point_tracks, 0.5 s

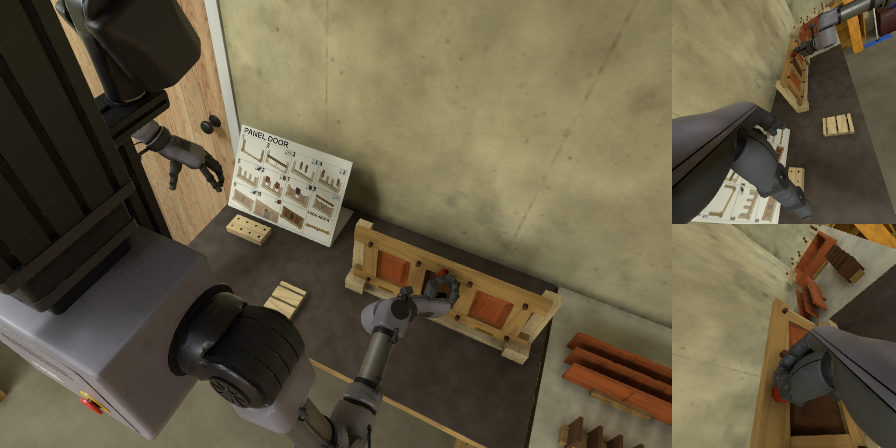R 282 137 1094, 45 -66 60, 84 55 -3, 0, tips 24 50 118, 21 57 124, 5 58 124, -12 43 56, -28 40 51. L -361 -98 1107, -3 67 74, -100 2 -6, 96, tips 15 12 123, 26 -105 124, 5 -106 125, -16 -106 122, -40 -102 103. Base. Camera 1141, 2 -67 -74
0: (430.8, 313.9, 1.022)
1: (442.6, 274.8, 1.094)
2: (449.3, 279.1, 1.094)
3: (0.024, 0.050, 0.118)
4: (0.021, 0.057, 0.124)
5: (0.005, 0.058, 0.124)
6: (-0.012, 0.043, 0.056)
7: (-0.028, 0.040, 0.051)
10: (184.3, 147.7, 1.018)
11: (172.1, 185.2, 1.104)
12: (217.9, 184.4, 1.111)
13: (0.015, 0.012, 0.123)
14: (0.026, -0.105, 0.124)
15: (0.005, -0.106, 0.125)
16: (-0.016, -0.106, 0.122)
17: (-0.040, -0.102, 0.103)
base: (0.000, 0.000, 0.000)

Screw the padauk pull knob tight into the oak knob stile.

0: (429.9, 313.8, 1.023)
1: (441.7, 274.7, 1.095)
2: (448.3, 279.1, 1.095)
3: (0.017, 0.042, 0.122)
4: (0.021, 0.055, 0.124)
5: (0.005, 0.054, 0.123)
6: (-0.012, 0.042, 0.056)
10: (183.6, 147.3, 1.018)
11: (171.3, 184.9, 1.104)
12: (217.1, 184.1, 1.111)
